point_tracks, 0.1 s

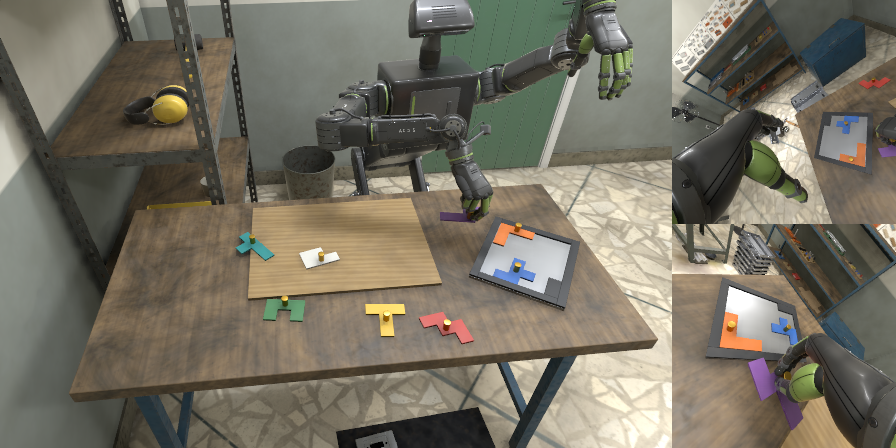R 348 -32 1196, 0 75 66, 53 56 -64, 3, tips 15 38 124, 23 51 123, 7 60 125, -10 43 56, -22 42 51. L 549 -308 1017, 0 76 65, -22 -63 74, 96, tips 15 12 123, 21 -106 124, 4 -106 125, -13 -107 122, -28 -104 102. Base. Camera 1687, -1 -76 -64
0: (480.8, 172.1, 1.116)
1: (467.9, 208.2, 1.203)
2: (474.2, 213.0, 1.189)
3: (0.015, 0.038, 0.124)
4: (0.023, 0.051, 0.123)
5: (0.007, 0.060, 0.125)
6: (-0.010, 0.043, 0.056)
7: (-0.022, 0.042, 0.051)
10: (608.5, 24.1, 0.939)
11: (571.5, 71.0, 1.060)
12: (604.8, 92.7, 0.974)
13: (0.015, 0.012, 0.123)
14: (0.021, -0.106, 0.124)
15: (0.004, -0.106, 0.125)
16: (-0.013, -0.107, 0.122)
17: (-0.028, -0.104, 0.102)
base: (0.000, 0.000, 0.000)

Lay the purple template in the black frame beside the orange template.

0: (508.7, 175.1, 1.103)
1: (494.3, 211.8, 1.189)
2: (499.5, 216.4, 1.175)
3: (0.012, 0.050, 0.119)
5: (0.006, 0.049, 0.120)
7: (-0.021, 0.042, 0.051)
10: (608.7, 24.0, 0.939)
11: (571.8, 71.0, 1.060)
12: (605.1, 92.6, 0.974)
